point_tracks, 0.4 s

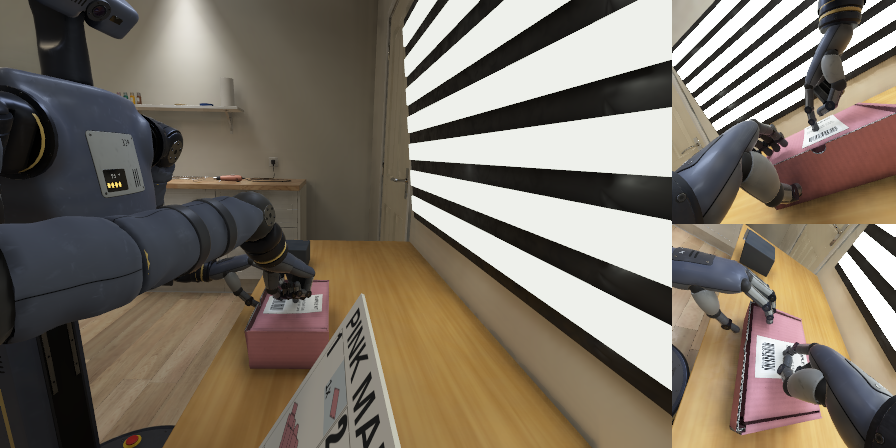R -100 165 588, -4 98 17, 45 -13 88, 0, tips 33 78 95, 29 110 121, 5 41 64, -10 38 58, -22 37 54. L -155 155 710, 70 70 11, -71 71 0, 57, tips 15 -10 125, 21 -83 125, 4 -83 125, -13 -83 122, -28 -85 110. Base. Camera 376, 2 -98 -22
0: (282.6, 248.8, 0.568)
1: (278.6, 312.8, 0.579)
2: (285.0, 308.8, 0.597)
3: (0.033, 0.078, 0.095)
4: (0.029, 0.110, 0.121)
5: (0.005, 0.041, 0.064)
6: (-0.010, 0.038, 0.058)
7: (-0.022, 0.037, 0.054)
10: (227.6, 254.9, 0.697)
11: (254.7, 303.5, 0.710)
12: (278.8, 279.3, 0.710)
13: (0.015, -0.010, 0.125)
14: (0.021, -0.083, 0.125)
15: (0.004, -0.083, 0.125)
16: (-0.013, -0.083, 0.122)
17: (-0.028, -0.085, 0.110)
base: (0.000, 0.000, 0.000)

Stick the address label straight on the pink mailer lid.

0: (283.9, 252.7, 0.572)
1: (278.3, 316.9, 0.579)
2: (284.8, 313.1, 0.597)
4: (0.029, 0.107, 0.122)
5: (0.005, 0.040, 0.065)
6: (-0.010, 0.037, 0.058)
7: (-0.021, 0.037, 0.054)
10: (228.5, 256.9, 0.700)
11: (255.5, 305.3, 0.712)
12: (279.4, 281.3, 0.713)
13: (0.015, -0.011, 0.125)
14: (0.021, -0.082, 0.125)
16: (-0.013, -0.084, 0.122)
17: (-0.027, -0.085, 0.110)
